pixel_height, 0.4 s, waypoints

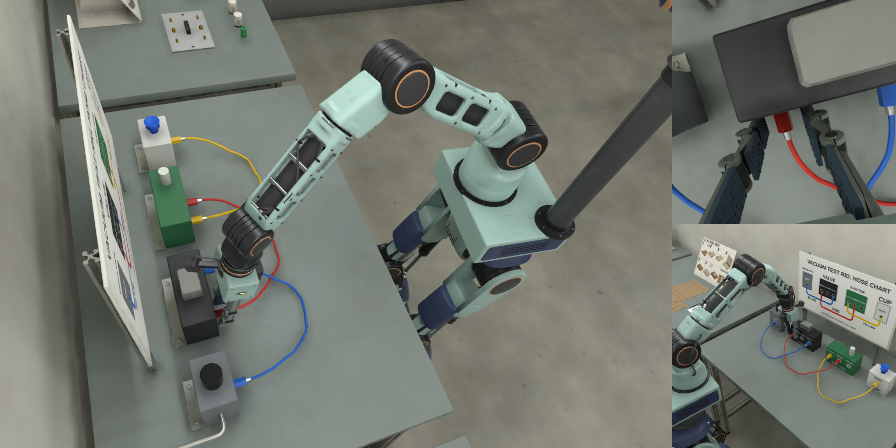R -112 992 438, -20 98 -7, -35 0 94, 39. Camera 1061, 11 82 56, 99 -13 0

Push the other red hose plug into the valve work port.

R229295124
